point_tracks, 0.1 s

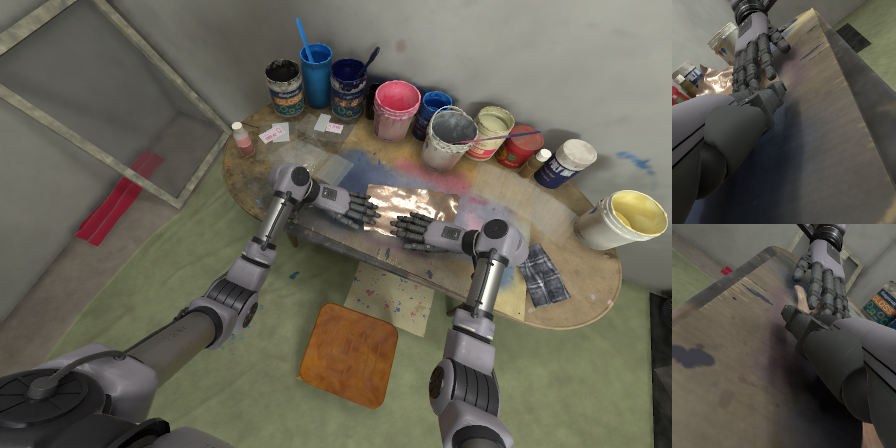R 243 69 773, -21 31 93, -86 -51 -2, 31, tips 55 104 74, 30 145 95, 5 156 98, -20 146 96, -44 122 85. L 21 -11 810, 26 44 86, -95 -4 31, 30, tips 55 -104 74, 30 -144 97, 5 -154 102, -20 -145 98, -45 -123 84. Base. Camera 1198, 0 -43 -91
0: (444.2, 236.1, 0.662)
1: (427.5, 251.9, 0.774)
2: (412.2, 242.7, 0.773)
3: (0.055, 0.104, 0.074)
4: (0.030, 0.145, 0.095)
5: (0.005, 0.156, 0.098)
6: (-0.020, 0.146, 0.096)
7: (-0.044, 0.122, 0.085)
10: (331.0, 198.8, 0.707)
11: (334.1, 219.1, 0.818)
12: (350.1, 219.7, 0.802)
13: (0.055, -0.104, 0.074)
14: (0.030, -0.144, 0.097)
15: (0.005, -0.154, 0.102)
16: (-0.020, -0.145, 0.098)
17: (-0.045, -0.123, 0.084)
base: (0.000, 0.000, 0.000)

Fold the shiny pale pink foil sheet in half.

0: (456.7, 240.6, 0.663)
1: (438.2, 255.6, 0.774)
2: (423.7, 247.0, 0.774)
3: (0.056, 0.103, 0.074)
4: (0.031, 0.142, 0.098)
5: (0.005, 0.153, 0.102)
6: (-0.020, 0.144, 0.098)
10: (332.2, 201.2, 0.712)
11: (335.3, 221.3, 0.821)
12: (346.5, 222.0, 0.812)
13: (0.056, -0.103, 0.074)
14: (0.030, -0.143, 0.097)
15: (0.005, -0.130, 0.121)
16: (-0.020, -0.144, 0.098)
17: (-0.044, -0.124, 0.084)
